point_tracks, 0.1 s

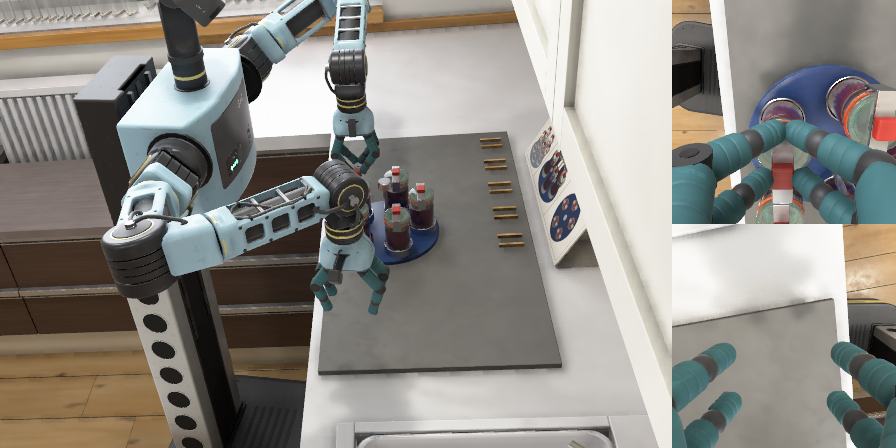R 27 122 1350, 9 80 59, -97 -5 23, 59, tips 19 -38 131, 19 38 131, -19 38 131, -19 -38 131. L 44 -126 1703, 9 80 59, 99 -4 -10, 0, tips 18 7 129, 19 -6 128, -19 -15 130, -19 13 130. Base. Camera 1064, -9 -80 -59
0: (344.8, 239.9, 1.278)
1: (374.8, 298.8, 1.341)
2: (327.8, 295.3, 1.359)
3: (0.019, -0.038, 0.131)
4: (0.019, 0.038, 0.131)
5: (-0.019, 0.038, 0.131)
6: (-0.019, -0.038, 0.131)
10: (351.6, 111.7, 1.632)
11: (360.9, 162.2, 1.702)
12: (351.4, 162.6, 1.704)
13: (0.018, 0.007, 0.129)
14: (0.019, -0.006, 0.128)
15: (-0.019, -0.015, 0.130)
16: (-0.019, 0.013, 0.130)
base: (0.000, 0.000, 0.000)

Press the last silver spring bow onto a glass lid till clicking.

0: (344.7, 240.0, 1.278)
1: (374.8, 298.9, 1.341)
2: (327.7, 295.3, 1.359)
10: (352.0, 118.7, 1.641)
11: (361.3, 168.5, 1.712)
12: (351.8, 169.0, 1.714)
13: (0.018, 0.006, 0.128)
14: (0.019, -0.004, 0.127)
15: (-0.019, -0.006, 0.127)
16: (-0.019, 0.005, 0.127)
